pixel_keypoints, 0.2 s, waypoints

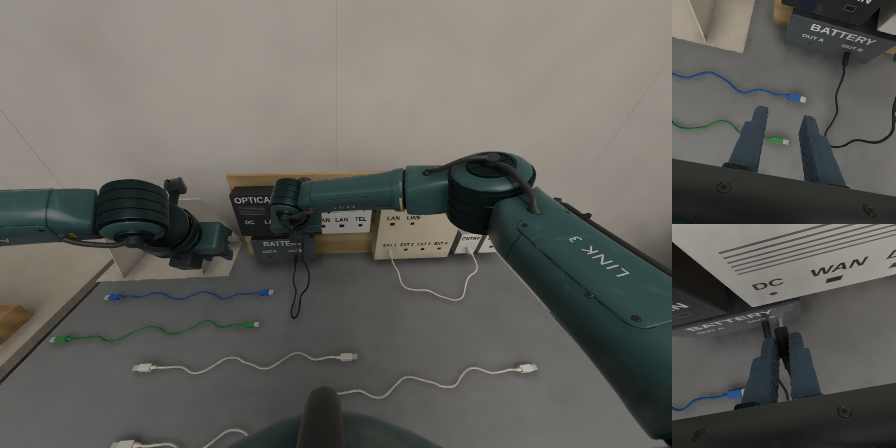R -90 32 601, -2 37 93, 100 -3 4, 11. L -241 63 457, -2 37 93, 100 -3 4, 30. Base. Camera 1335, 0 -80 -60

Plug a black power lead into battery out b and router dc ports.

R459486520462513517469512517 L346516501394543501370545501 B500500500
